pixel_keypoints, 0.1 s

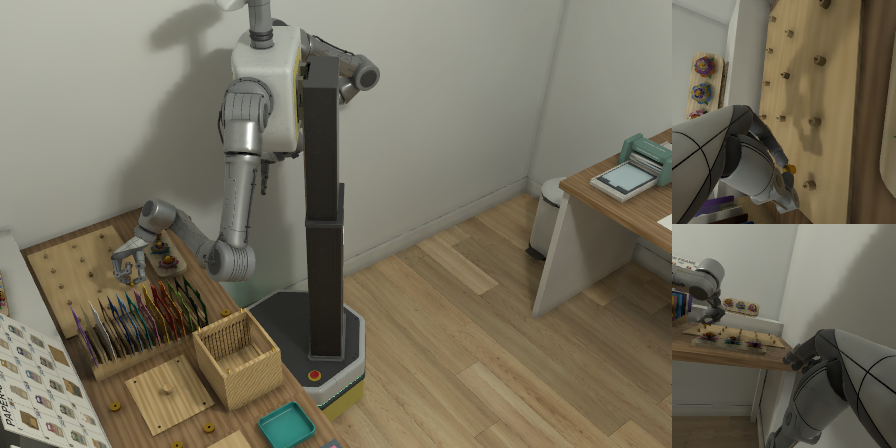R -310 -132 2264, -34 94 7, -88 -29 -38, 104, tips 9 -10 133, 25 112 135, 6 113 135, -11 113 131. L -606 177 1900, 8 99 7, 99 -8 -6, 1, tips 18 -37 122, 19 -62 123, 7 -47 74, -11 -44 66. Base. Camera 1349, 0 -79 -62

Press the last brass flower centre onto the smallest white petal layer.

R423395500428451500396435500t500500500i500500500m500500500r500500500 L288529509291588508289588509t500497499i500502499m500500500r500500500
